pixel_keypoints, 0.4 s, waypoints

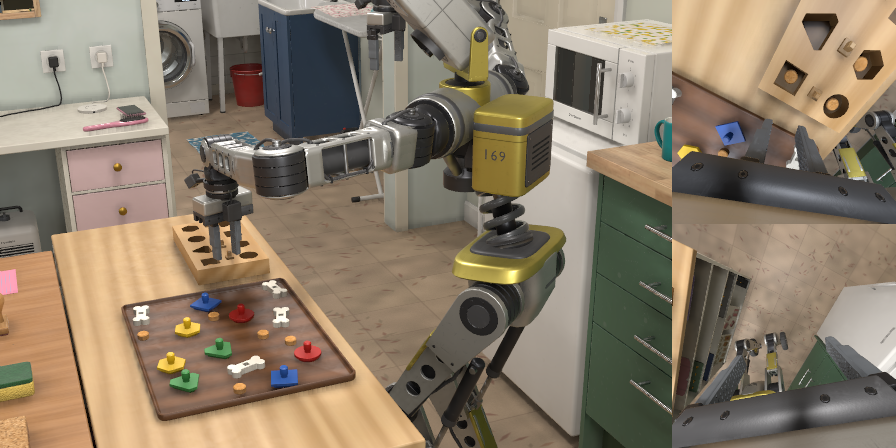R 124 -400 2279, 3 93 36, 54 -32 78, 110. L -220 54 1878, 3 93 36, 80 -24 55, 33. Base. Camera 800, -3 -93 -36

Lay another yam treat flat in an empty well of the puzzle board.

R549181500 L371519424385600427367614423
